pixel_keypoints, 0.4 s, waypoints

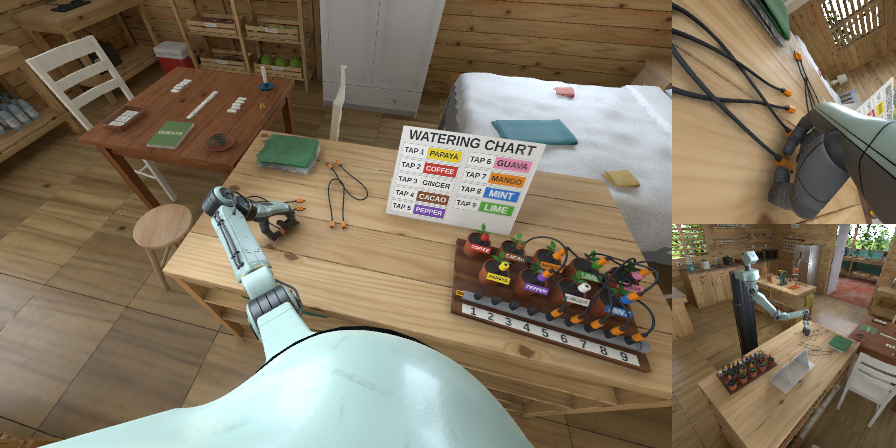R -175 29 926, 31 73 61, 64 -63 43, 10, tips 23 35 129, 24 77 131, 8 52 88, -13 49 78. Base. Camera 1575, 0 -61 -79

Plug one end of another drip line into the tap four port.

R433472502t500500500i500500500m500500501r500500502 B500500500
